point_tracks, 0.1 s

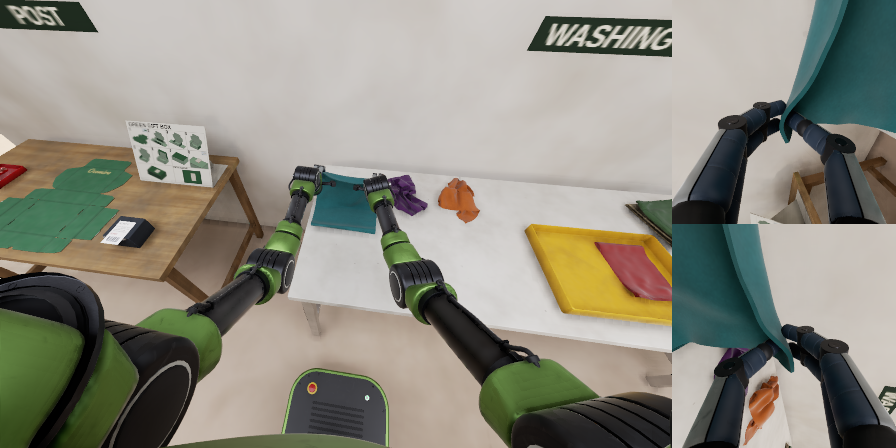R 173 -186 980, 20 -56 81, 6 -81 -58, 0, tips 0 -8 146, 12 6 148, -12 8 148. L -65 -224 1000, 16 -56 81, -5 82 58, 0, tips 0 10 146, 12 -6 148, -12 -9 148. Base. Head 8 52. Camera 861, 0 -61 -79
0: (374.0, 191.8, 0.884)
1: (375.4, 181.3, 0.986)
2: (376.2, 176.9, 0.975)
3: (0.000, -0.008, 0.146)
4: (0.012, 0.006, 0.148)
5: (-0.012, 0.008, 0.148)
10: (313.3, 182.9, 0.902)
11: (319.8, 173.4, 1.005)
12: (319.9, 169.0, 0.994)
13: (0.000, 0.010, 0.146)
14: (0.012, -0.006, 0.148)
15: (-0.012, -0.009, 0.148)
base: (0.000, 0.000, 0.000)
head: (0.140, 0.907)

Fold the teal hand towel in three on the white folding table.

0: (373.5, 192.8, 0.904)
1: (375.0, 181.7, 1.005)
2: (375.8, 177.5, 0.993)
3: (0.000, 0.008, 0.138)
4: (0.012, -0.009, 0.142)
5: (-0.012, -0.005, 0.141)
10: (314.0, 184.3, 0.924)
11: (320.3, 174.2, 1.025)
12: (320.4, 169.9, 1.013)
13: (0.000, -0.007, 0.138)
14: (0.012, 0.008, 0.141)
15: (-0.012, 0.007, 0.141)
